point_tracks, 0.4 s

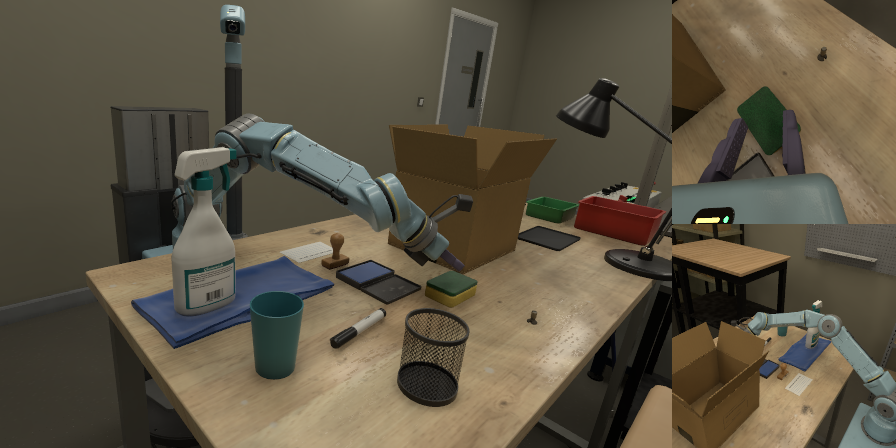R 222 73 766, 74 56 37, 22 31 -92, 43. Base. Camera 379, 7 -95 -31
0: (411.0, 226.0, 0.722)
1: (446.4, 255.7, 0.795)
2: (463.0, 269.3, 0.737)
base: (0.000, 0.000, 0.000)

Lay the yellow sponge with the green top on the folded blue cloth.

0: (416.3, 245.9, 0.688)
1: (435.3, 267.4, 0.793)
2: (470.7, 288.1, 0.717)
